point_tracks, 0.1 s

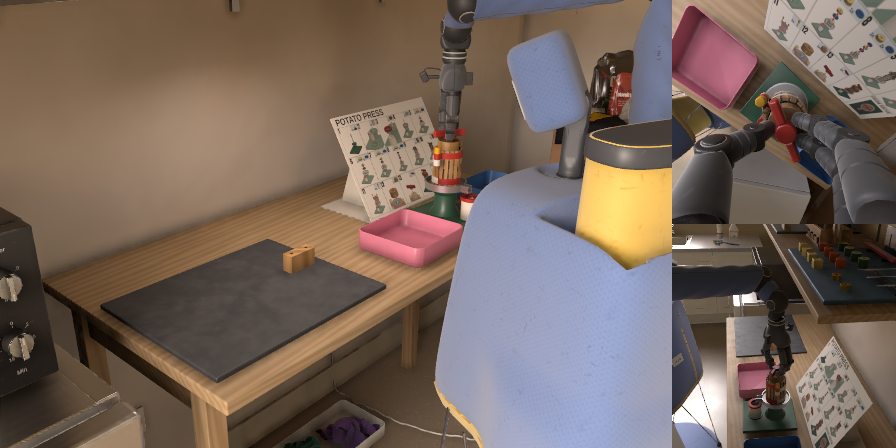R 298 -244 1685, 0 93 38, 11 -37 92, 23, tips 0 -22 177, 15 19 179, -15 26 178. Base. Camera 645, 0 -93 -37
0: (451.5, 84.2, 1.640)
1: (448.8, 132.2, 1.665)
2: (448.0, 128.3, 1.704)
3: (0.000, -0.022, 0.177)
4: (0.015, 0.019, 0.179)
5: (-0.015, 0.026, 0.178)
base: (0.000, 0.000, 0.000)

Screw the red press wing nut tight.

0: (451.6, 84.2, 1.640)
1: (448.7, 131.4, 1.673)
2: (448.2, 129.1, 1.697)
3: (0.000, -0.018, 0.174)
4: (0.015, 0.012, 0.176)
5: (-0.015, 0.013, 0.176)
